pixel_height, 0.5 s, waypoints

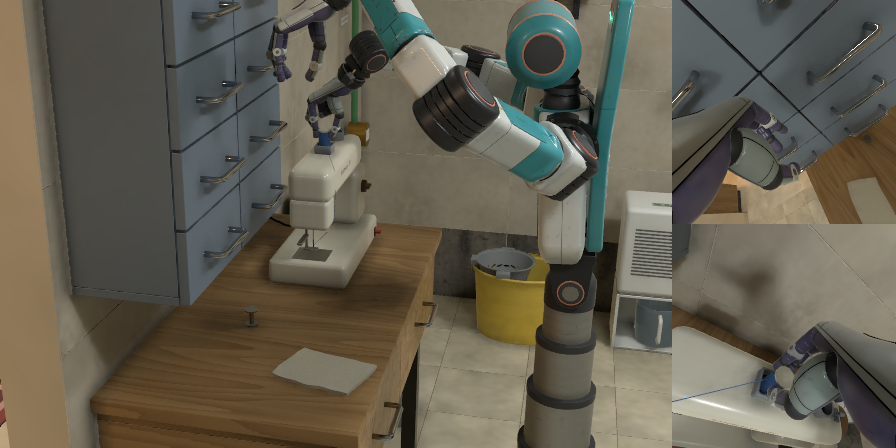R -27 587 2161, 0 100 0, -89 0 45, 20, tips 15 29 122, 24 63 123, 7 65 122, -8 29 65, -17 31 57. L -62 336 1628, 0 100 0, 97 0 -24, 32, tips 13 -29 124, 21 -88 123, 4 -65 120, -14 -71 123, -32 -69 108. Camera 905, 0 35 94, 100 0 0

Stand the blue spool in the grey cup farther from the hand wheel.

R323131319500500500486t500501500i500500500m500500500l500500501 L298070570500500500484t502494498i500500500m501522488r503525492l508520496
